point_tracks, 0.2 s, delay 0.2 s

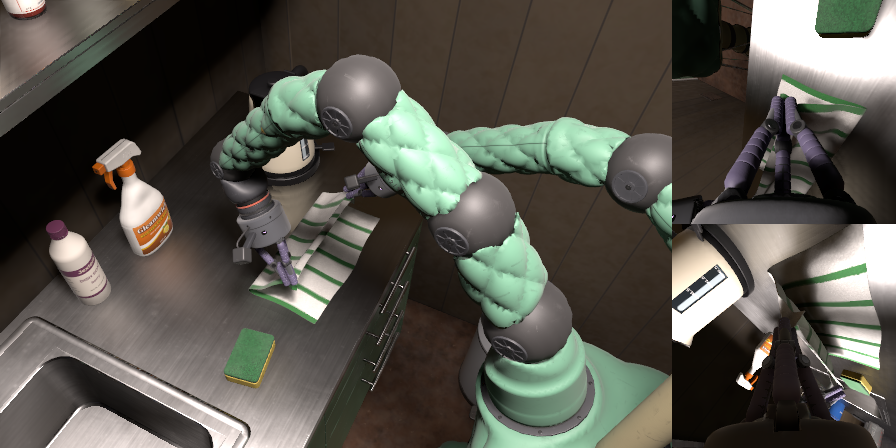R 32 -68 1149, -60 23 77, 65 70 30, 4. L -85 100 1022, 36 85 39, -93 37 3, 4. Camera 1857, 0 -64 -77
0: (389.1, 173.0, 1.057)
1: (346.6, 186.1, 1.145)
2: (353.9, 194.3, 1.152)
10: (262.8, 221.9, 0.975)
11: (283.3, 279.5, 1.022)
12: (295.2, 274.7, 1.021)

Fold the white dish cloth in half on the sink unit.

0: (397.2, 178.0, 1.057)
1: (355.3, 192.3, 1.147)
2: (361.6, 199.1, 1.152)
10: (271.9, 227.7, 0.974)
11: (292.8, 284.8, 1.021)
12: (303.3, 280.6, 1.020)
